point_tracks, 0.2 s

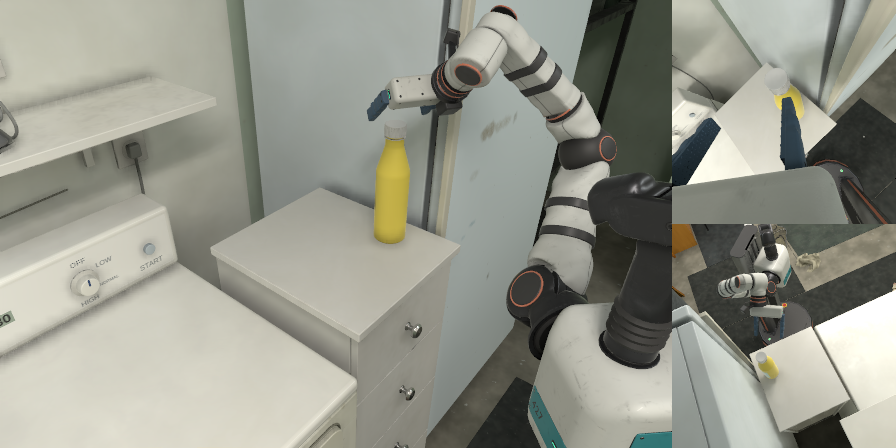R 164 -220 969, -23 13 96, 95 -16 25, 96. Camera 1667, -1 -84 -54
0: (450.1, 81.6, 0.853)
1: (393.3, 110.0, 0.954)
2: (449.1, 103.5, 0.983)

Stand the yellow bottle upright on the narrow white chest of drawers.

0: (450.8, 81.1, 0.851)
1: (393.4, 109.6, 0.952)
2: (449.1, 102.7, 0.982)
